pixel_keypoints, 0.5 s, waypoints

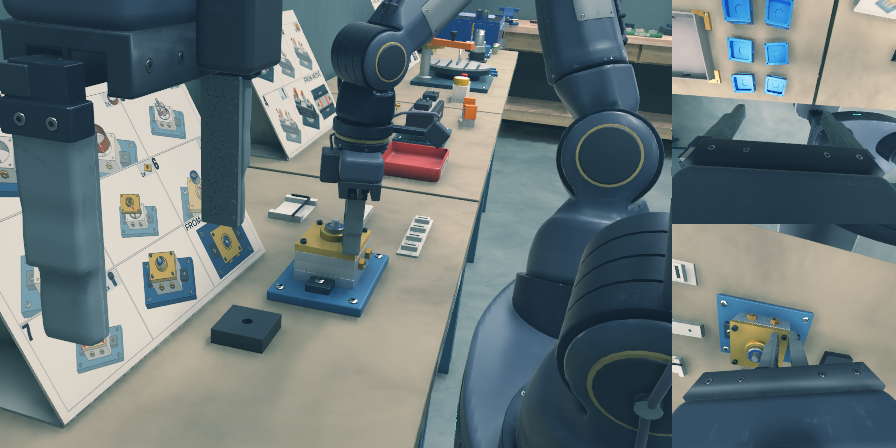R 19 21 843, -9 93 36, 2 37 -93, 14. L -73 8 291, -7 93 36, 27 -33 90, 110. Base. Camera 402, 7 -93 -36

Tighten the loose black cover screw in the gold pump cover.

R524383499517520491512528508 L319106500391459500232630500 B500500500
